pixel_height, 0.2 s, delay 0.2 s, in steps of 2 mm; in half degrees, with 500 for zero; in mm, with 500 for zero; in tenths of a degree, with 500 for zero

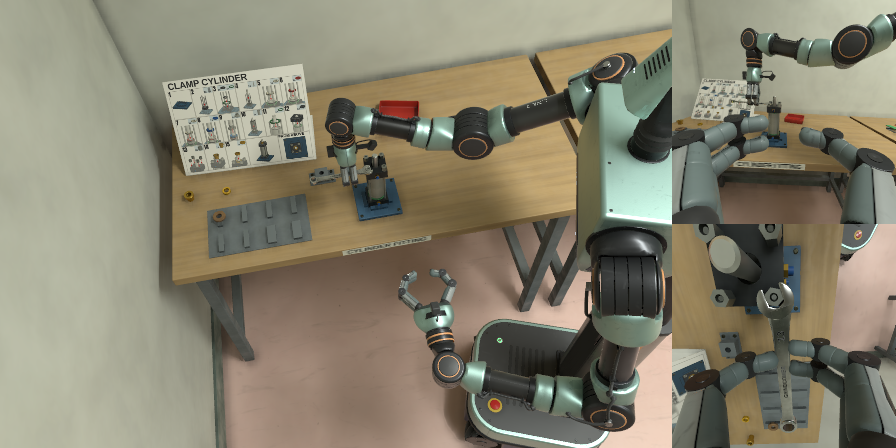R -82 1292 993, 0 100 0, 16 0 -99, 9, tips 0 -14 129, 12 12 131, -12 12 131. L 92 1237 662, -16 -11 98, 99 0 16, 29, tips 0 24 129, 12 -23 131, -12 -23 131. Base. Camera 2317, -7 84 54, 100 9 0

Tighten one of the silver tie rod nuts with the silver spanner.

R346173518500500500491t500510494i500492496m500492496 L421270540500500500499t500500500i500501500m500500500 B500500500
